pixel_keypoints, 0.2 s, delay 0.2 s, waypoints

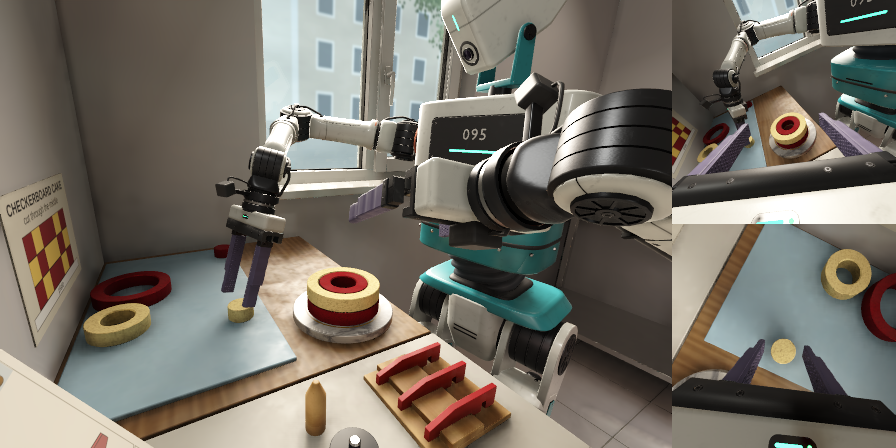R -192 136 611, -24 97 3, -72 -20 66, 70. L 93 -4 427, -28 13 95, 95 14 26, 128. Base. Camera 1209, 2 -96 -26

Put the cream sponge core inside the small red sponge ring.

R415525504411623517393604491 L624470499 B501501500
